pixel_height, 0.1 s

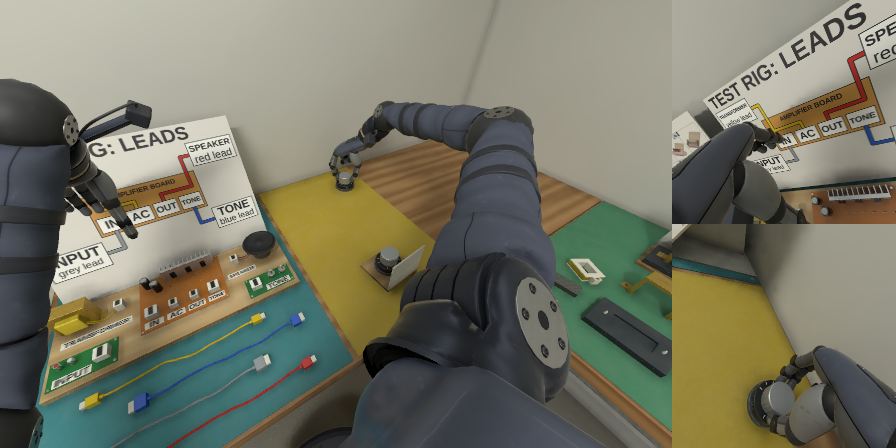R 30 441 698, 0 100 0, -94 0 34, 32, tips 15 23 124, 23 70 125, 7 70 124, -11 43 56, -22 42 51. L -380 291 330, 0 100 0, 78 0 -62, 96, tips 15 12 123, 21 -106 124, 4 -106 125, -13 -107 122, -28 -104 102. Camera 481, 0 68 73, 100 0 0

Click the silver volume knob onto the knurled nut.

R344174042500500500485t503522494i499489497m500492497r500500500l500500500 L116216189
